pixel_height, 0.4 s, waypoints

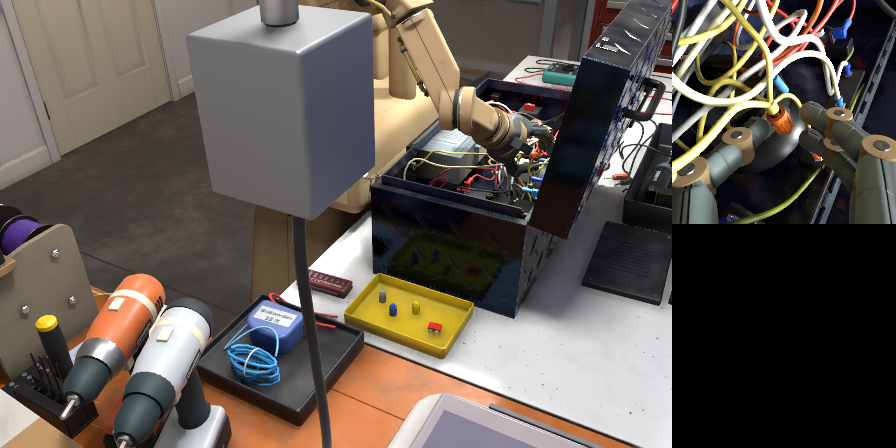R 307 504 955, 68 59 44, 53 -81 26, 18, tips 0 -17 122, 10 16 123, -10 16 123. Camera 647, -3 54 84, 100 5 0

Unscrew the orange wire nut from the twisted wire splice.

R537153144451503531501t500500500i500500500m500500500
